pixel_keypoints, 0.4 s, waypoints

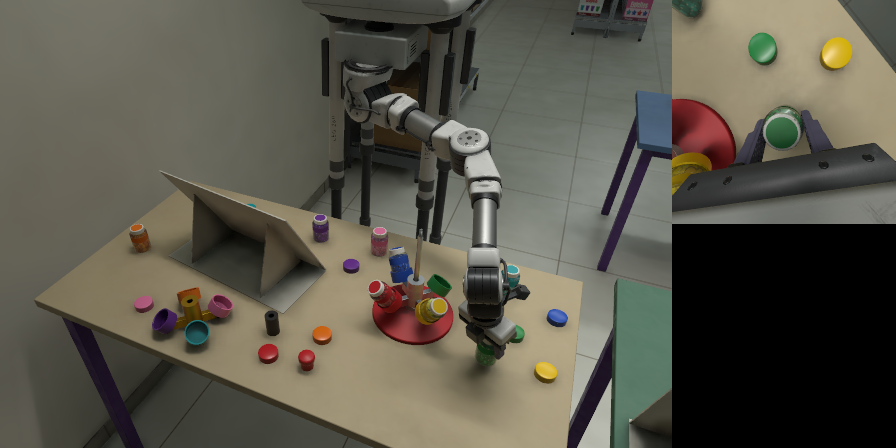R 331 262 1088, 26 66 71, 59 47 -66, 47. Base. Camera 926, -2 -81 -59

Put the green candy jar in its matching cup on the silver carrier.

R656531543634579528653602538 B500500500
